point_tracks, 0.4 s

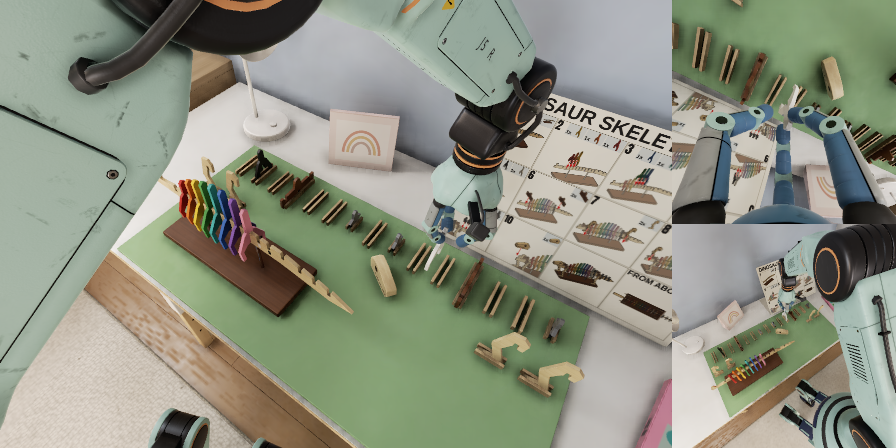R 177 13 588, 0 63 78, -81 -45 37, 18, tips 0 -23 147, 12 7 148, -13 7 148. Base. Camera 600, 0 -63 -78
0: (468.3, 175.8, 0.494)
1: (458.8, 236.9, 0.581)
2: (436.3, 225.8, 0.595)
3: (0.000, -0.023, 0.147)
4: (0.012, 0.007, 0.148)
5: (-0.013, 0.007, 0.148)
base: (0.000, 0.000, 0.000)

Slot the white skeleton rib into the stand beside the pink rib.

0: (402.2, 155.6, 0.468)
1: (397.9, 220.7, 0.556)
2: (384.4, 213.9, 0.565)
3: (0.000, -0.023, 0.146)
4: (0.008, 0.007, 0.147)
5: (-0.010, 0.006, 0.147)
